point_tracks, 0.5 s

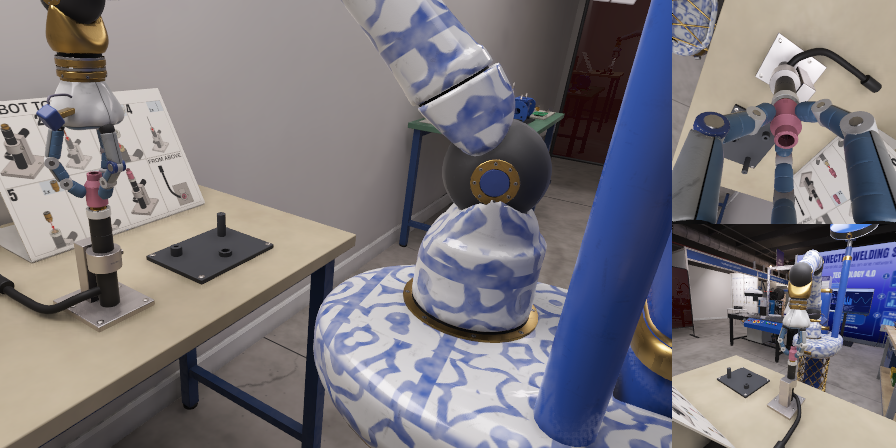R -343 -54 704, -7 92 39, -86 -25 44, 24, tips 0 -17 146, 18 10 146, -19 11 147. Camera 450, 7 -92 -38
0: (84.7, 100.3, 0.657)
1: (105.2, 188.8, 0.694)
2: (85.5, 182.1, 0.713)
3: (0.000, -0.017, 0.146)
4: (0.018, 0.010, 0.146)
5: (-0.019, 0.011, 0.147)

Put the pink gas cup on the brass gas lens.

0: (83.5, 100.5, 0.657)
1: (93.8, 188.9, 0.691)
2: (93.9, 182.6, 0.715)
3: (0.000, -0.010, 0.143)
4: (0.012, 0.006, 0.143)
5: (-0.010, 0.006, 0.142)
